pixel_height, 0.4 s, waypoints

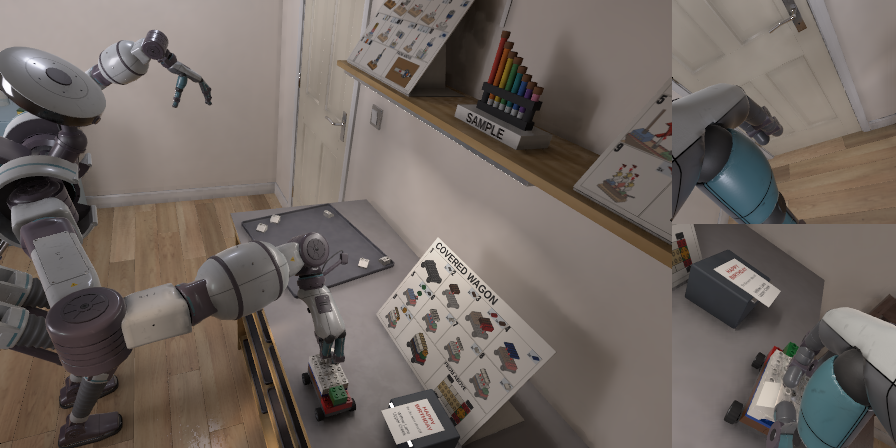R 65 771 645, 4 100 -5, 37 -6 -93, 8, tips 24 38 133, 27 77 135, 9 56 79. L -549 537 1705, 0 100 0, -78 0 -62, 119, tips 21 14 152, 30 -130 154, 6 -130 154. Camera 866, 6 53 84, 99 -11 0

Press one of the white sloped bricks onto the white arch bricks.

R325352096500500500492t501506498i501494498m500500500 L192101329
